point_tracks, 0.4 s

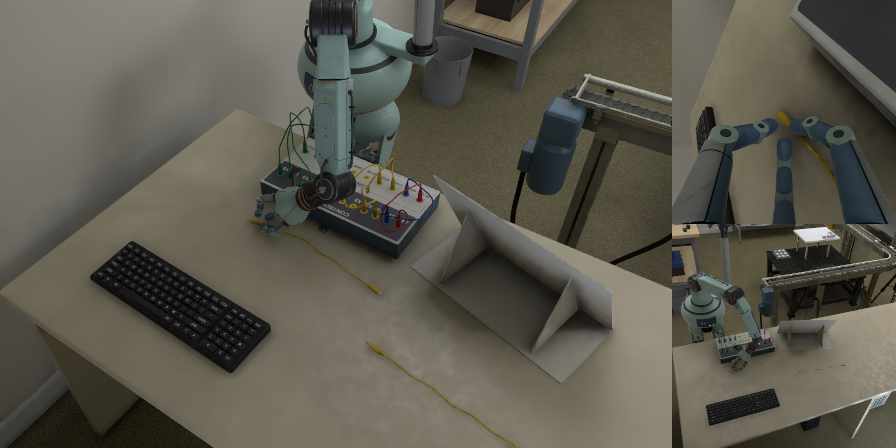R -178 -14 1578, -70 29 66, 64 67 38, 18, tips 0 -17 146, 14 8 145, -15 9 146. Base. Camera 1147, 0 -70 -71
0: (295.1, 202.6, 1.499)
1: (258.3, 212.3, 1.571)
2: (268.6, 222.6, 1.585)
3: (0.000, -0.017, 0.146)
4: (0.014, 0.008, 0.145)
5: (-0.015, 0.009, 0.146)
base: (0.000, 0.000, 0.000)

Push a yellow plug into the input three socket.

0: (292.6, 207.8, 1.515)
1: (258.0, 219.0, 1.589)
2: (264.8, 225.6, 1.598)
3: (0.000, 0.008, 0.132)
4: (-0.014, -0.008, 0.125)
5: (0.015, -0.008, 0.124)
